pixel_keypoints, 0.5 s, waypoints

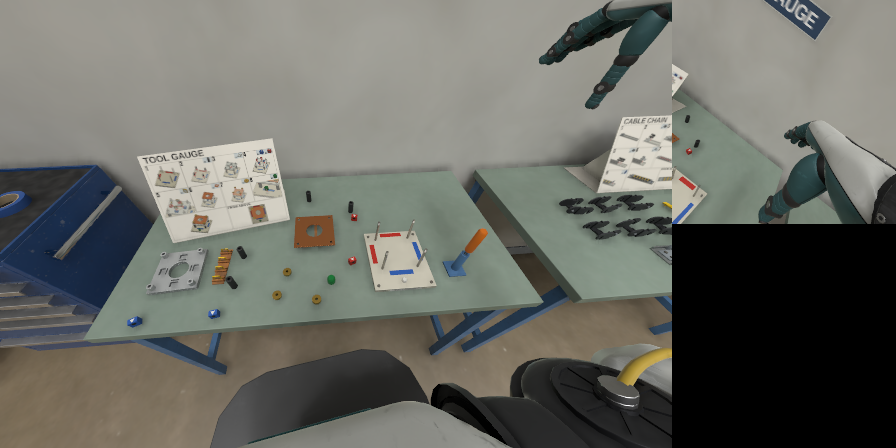R 390 -244 372, -14 44 89, -22 -89 41, 96, tips 15 -12 123, 21 106 124, 4 106 125, -13 107 122, -28 104 102. Base. Head -12 48. Camera 1503, 0 -66 -75

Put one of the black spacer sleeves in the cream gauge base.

R719228928674343851652288804
